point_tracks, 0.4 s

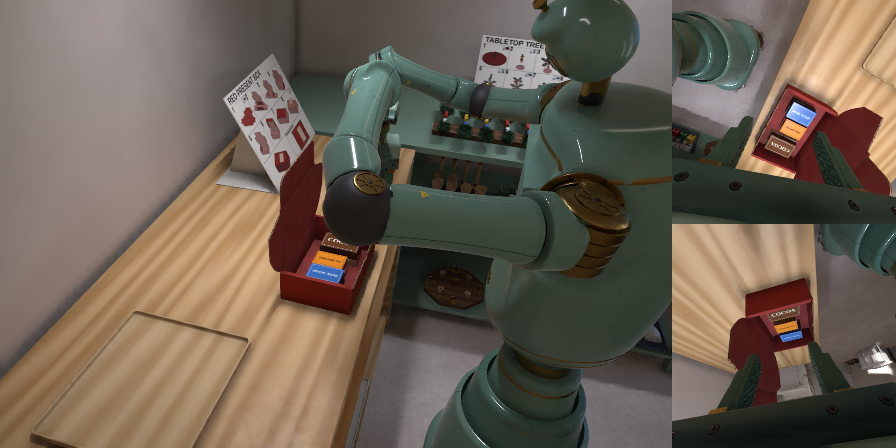R 70 -183 1282, -25 97 -8, 95 23 -23, 55. L 49 -49 985, -5 82 57, -100 -5 -1, 70. Base. Camera 1597, 5 -82 -56
0: (376.3, 99.0, 1.291)
1: (349.1, 143.5, 1.290)
2: (379.3, 149.6, 1.273)
10: (367.0, 136.6, 0.917)
11: (337.2, 195.0, 0.984)
12: (386.3, 197.6, 0.985)
base: (0.000, 0.000, 0.000)

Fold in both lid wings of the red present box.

0: (376.2, 99.2, 1.292)
1: (349.0, 143.6, 1.291)
2: (379.1, 149.7, 1.274)
10: (366.1, 137.0, 0.917)
11: (336.5, 195.3, 0.985)
12: (385.5, 197.8, 0.985)
base: (-0.006, -0.010, 0.033)
